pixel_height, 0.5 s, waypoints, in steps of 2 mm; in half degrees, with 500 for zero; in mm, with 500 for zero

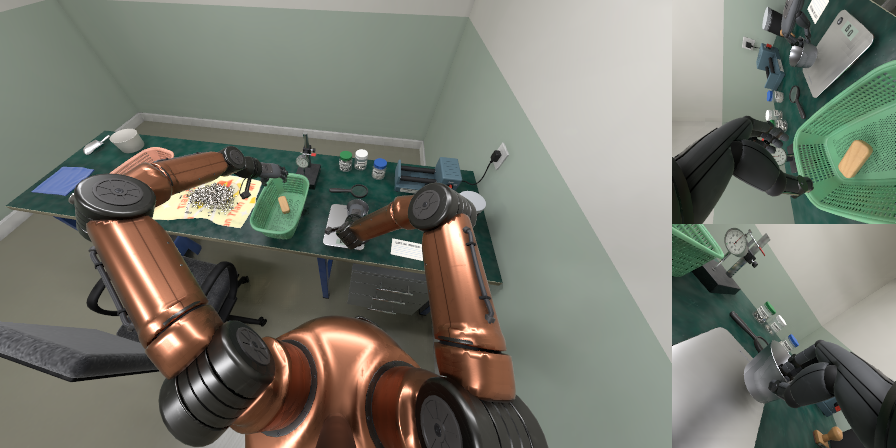R 74 711 535, 11 92 37, 18 -39 90, 0, tips 13 33 103, 17 44 105, 4 44 104, -11 49 101. L -227 591 605, -15 91 40, -94 0 -34, 56, tips 13 -5 105, 18 -74 106, 3 -73 105, -11 -74 103. Camera 1559, 0 82 57, 100 0 0

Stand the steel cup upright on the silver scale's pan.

R344221409503491499500t502514494i499486494m500497498r500499500 L274181484500500500501t500500500i500499500m500500500r500501500
